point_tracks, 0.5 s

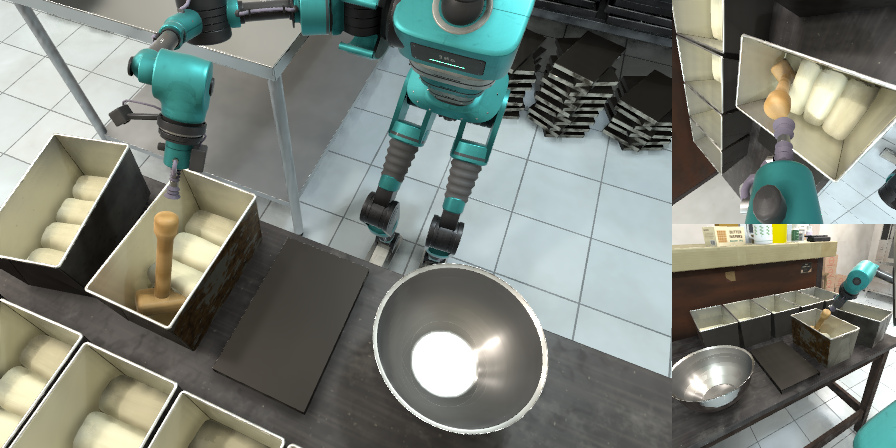R -260 -44 733, -27 87 41, -15 -46 88, 40. Camera 1588, -2 -53 -85
0: (181.3, 122.4, 0.684)
1: (168.3, 203.0, 0.706)
2: (174.2, 187.7, 0.759)

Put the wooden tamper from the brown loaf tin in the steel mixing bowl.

0: (173.0, 128.5, 0.665)
1: (166.1, 210.2, 0.699)
2: (167.5, 191.0, 0.747)
